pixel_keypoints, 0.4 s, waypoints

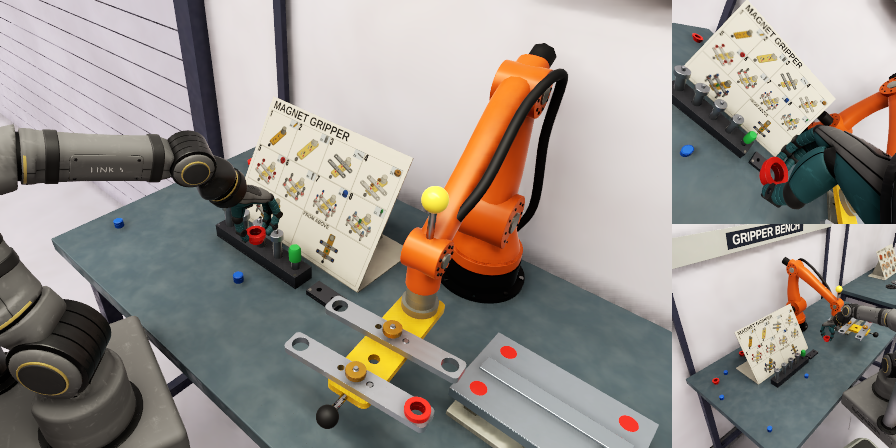R -140 13 933, -2 80 59, 76 -38 53, 29, tips 13 17 105, 18 60 105, 3 58 105. Base. Camera 782, 1 -80 -60

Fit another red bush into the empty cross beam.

R480484376471583390490572379t501510498i500492498m500498499 B500500500
